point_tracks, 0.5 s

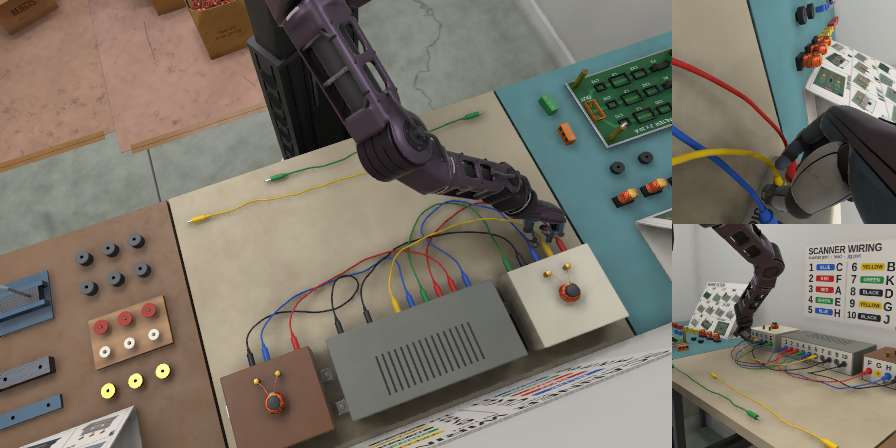R 420 33 958, 24 82 52, 94 -33 8, 7, tips 13 25 104, 13 54 105, 5 37 62, -8 34 56, -18 33 50. Base. Camera 965, -5 -36 -93
0: (540.5, 188.7, 0.896)
1: (535.4, 241.6, 0.956)
2: (547.5, 237.1, 0.959)
3: (0.013, 0.025, 0.104)
4: (0.013, 0.054, 0.105)
5: (0.005, 0.037, 0.062)
6: (-0.008, 0.034, 0.056)
7: (-0.018, 0.033, 0.050)
base: (0.000, 0.000, 0.000)

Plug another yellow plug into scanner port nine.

0: (537.0, 169.9, 0.876)
1: (532.6, 224.9, 0.937)
2: (544.8, 220.3, 0.939)
3: (0.013, 0.025, 0.105)
4: (0.013, 0.053, 0.105)
7: (-0.018, 0.033, 0.049)
